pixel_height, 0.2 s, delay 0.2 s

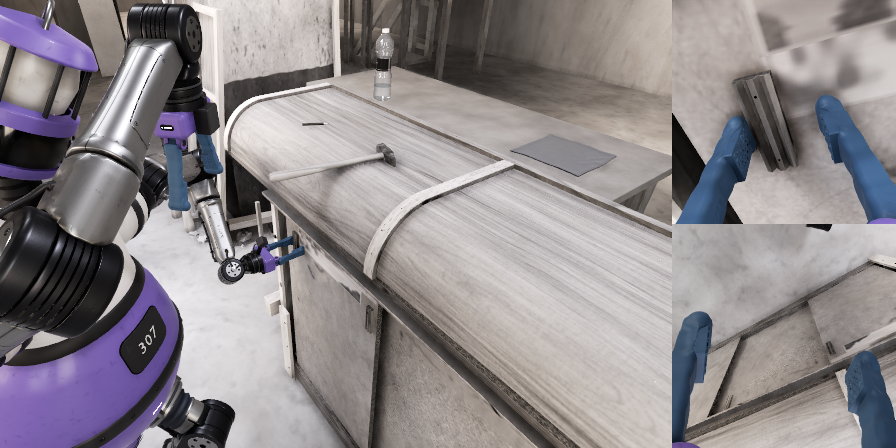R -210 313 574, 0 100 0, 19 0 98, 100. L -129 803 1067, 82 0 57, 57 1 -82, 48. Camera 1091, 0 56 83, 100 0 0

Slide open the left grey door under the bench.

R196182778 L311263289499502500498
